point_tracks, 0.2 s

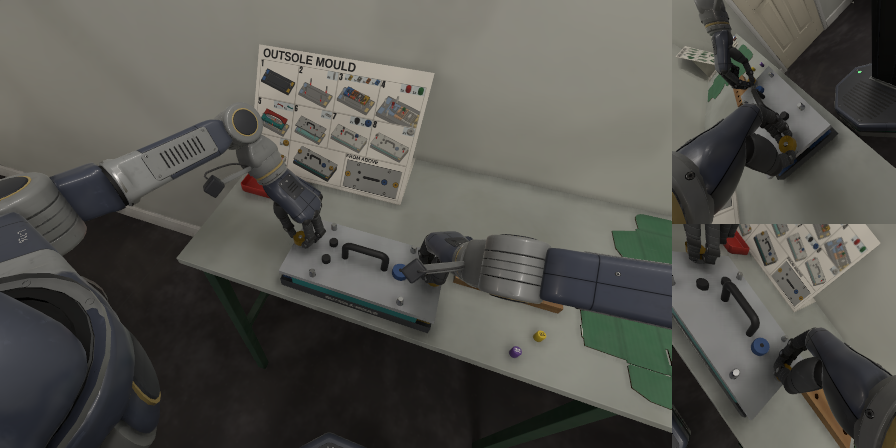R 172 96 605, -2 64 77, -8 -77 64, 0, tips 25 49 117, 23 58 123, 7 65 124, -10 43 56, -22 42 51. L -72 24 665, 1 63 78, -86 -39 32, 18, tips 16 -31 124, 24 -65 125, 5 -63 125, -10 -43 56, -22 -42 51. Base. Camera 604, 0 -64 -77
0: (447.8, 235.4, 0.512)
1: (430.7, 280.4, 0.598)
2: (427.8, 270.9, 0.611)
3: (0.025, 0.049, 0.117)
4: (0.023, 0.058, 0.123)
5: (0.007, 0.065, 0.124)
6: (-0.010, 0.043, 0.056)
7: (-0.022, 0.042, 0.051)
10: (292.6, 192.9, 0.572)
11: (291.3, 231.2, 0.671)
12: (306.9, 238.8, 0.659)
13: (0.016, -0.031, 0.124)
14: (0.024, -0.065, 0.125)
15: (0.005, -0.063, 0.125)
16: (-0.010, -0.043, 0.056)
17: (-0.022, -0.042, 0.051)
base: (0.000, 0.000, 0.000)

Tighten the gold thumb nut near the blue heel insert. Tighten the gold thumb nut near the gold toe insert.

0: (451.6, 235.5, 0.515)
1: (433.1, 280.1, 0.601)
2: (434.3, 271.0, 0.614)
3: (0.019, 0.060, 0.113)
4: (0.021, 0.048, 0.120)
5: (0.006, 0.048, 0.118)
7: (-0.021, 0.042, 0.051)
10: (293.1, 193.3, 0.573)
11: (296.2, 232.6, 0.671)
12: (301.8, 238.8, 0.661)
13: (0.012, -0.054, 0.115)
14: (0.022, -0.053, 0.121)
15: (0.006, -0.050, 0.119)
16: (-0.011, -0.042, 0.056)
17: (-0.021, -0.041, 0.051)
base: (0.000, 0.000, -0.001)
